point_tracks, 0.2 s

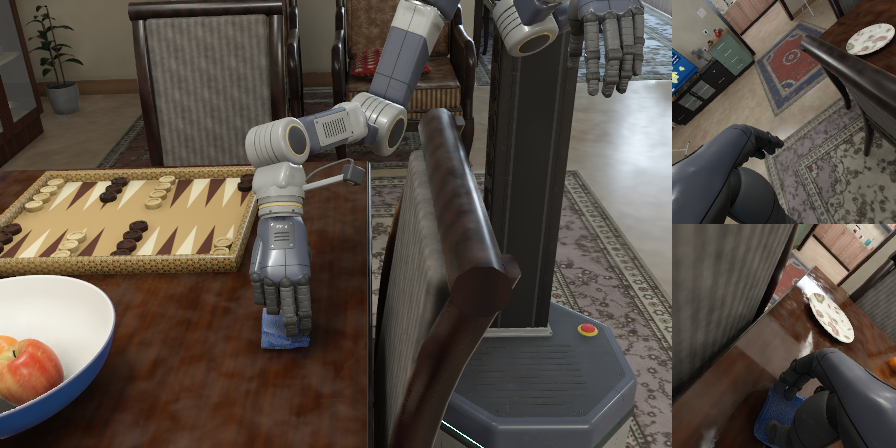R -51 127 924, 5 88 47, 4 46 -88, 30, tips 15 24 124, 24 69 125, 6 69 126, -10 40 66, -22 39 60. L 330 -200 897, 5 88 47, 4 -47 88, 96, tips 15 12 123, 21 -106 124, 4 -106 125, -13 -107 122, -28 -104 102. Camera 1316, -5 -88 -47
0: (290.8, 239.1, 0.868)
1: (297.8, 305.5, 0.946)
2: (297.3, 327.0, 0.902)
3: (0.015, 0.024, 0.124)
4: (0.024, 0.069, 0.125)
5: (0.006, 0.069, 0.126)
6: (-0.010, 0.040, 0.066)
7: (-0.022, 0.039, 0.060)
10: (596.5, -23.3, 0.841)
11: (572.8, 60.6, 0.948)
12: (597.8, 84.9, 0.846)
13: (0.015, 0.012, 0.123)
14: (0.021, -0.106, 0.124)
15: (0.004, -0.106, 0.125)
16: (-0.013, -0.107, 0.122)
17: (-0.028, -0.104, 0.102)

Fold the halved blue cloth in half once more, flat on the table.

0: (289.2, 230.6, 0.861)
1: (296.4, 298.0, 0.940)
2: (295.9, 319.6, 0.895)
3: (0.014, 0.024, 0.124)
5: (0.006, 0.070, 0.126)
7: (-0.021, 0.040, 0.059)
10: (596.5, -23.3, 0.841)
11: (572.7, 60.7, 0.948)
12: (597.7, 84.9, 0.846)
